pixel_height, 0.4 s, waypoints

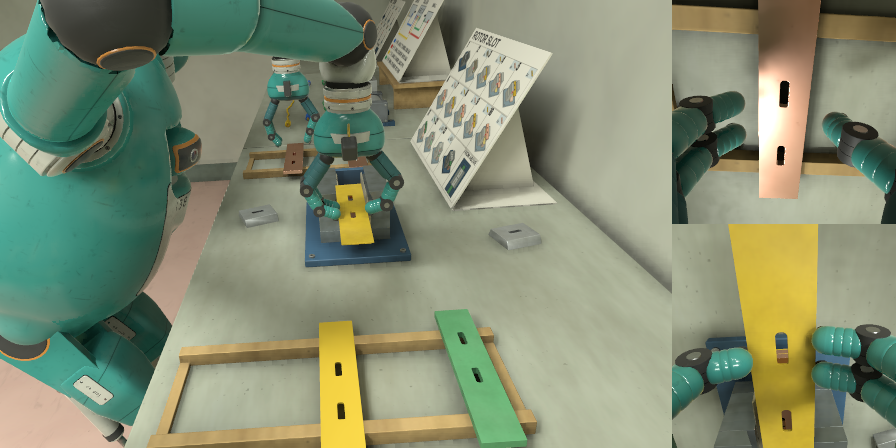R 7 303 666, 0 100 -1, -100 0 -4, 33, tips 0 -27 130, 12 23 131, -12 24 131. L -115 337 1179, 0 100 0, 100 0 4, 49, tips 0 33 146, 12 -32 147, -12 -32 147. Base. Camera 401, -2 43 90, 100 5 0

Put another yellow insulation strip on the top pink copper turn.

R354203098500500500485t500503499i500497499m500497499 L292137064500500500501t500500500i500500500m500499500 B500500500
